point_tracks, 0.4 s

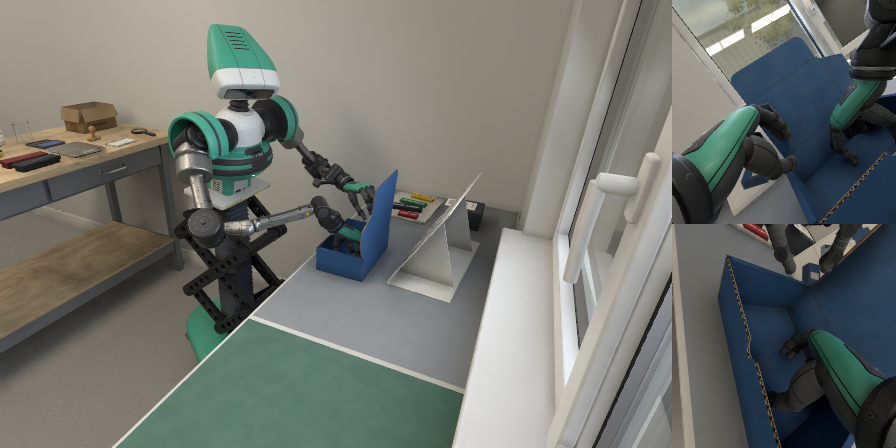R 42 107 1368, -3 90 43, 93 -13 34, 61, tips 14 7 124, 23 83 125, 6 83 124, -10 40 65, -22 39 58. L 107 -35 1413, 38 91 -15, -51 34 79, 31, tips 15 -25 124, 24 -70 125, 6 -71 126, -10 -40 66, -21 -39 60. Base. Camera 710, 3 -90 -44
0: (349.2, 222.7, 1.316)
1: (336.1, 257.9, 1.355)
2: (359.1, 253.9, 1.382)
3: (0.014, 0.007, 0.124)
4: (0.023, 0.083, 0.125)
5: (0.006, 0.083, 0.124)
6: (-0.010, 0.040, 0.065)
7: (-0.022, 0.039, 0.058)
10: (353.1, 180.4, 1.431)
11: (362.5, 215.1, 1.433)
12: (371.2, 209.7, 1.393)
13: (0.015, -0.025, 0.124)
14: (0.024, -0.070, 0.125)
15: (0.006, -0.071, 0.126)
16: (-0.010, -0.040, 0.066)
17: (-0.021, -0.039, 0.060)
base: (0.000, 0.000, 0.000)

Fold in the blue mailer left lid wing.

0: (348.5, 228.0, 1.323)
1: (335.3, 262.6, 1.362)
2: (357.8, 258.8, 1.389)
3: (0.015, 0.010, 0.125)
4: (0.024, 0.084, 0.125)
5: (0.006, 0.083, 0.125)
7: (-0.021, 0.040, 0.058)
10: (341.4, 178.4, 1.422)
11: (348.9, 213.6, 1.436)
12: (357.6, 209.9, 1.396)
13: (0.015, -0.025, 0.125)
14: (0.024, -0.069, 0.125)
15: (0.006, -0.069, 0.125)
16: (-0.010, -0.041, 0.066)
17: (-0.022, -0.039, 0.060)
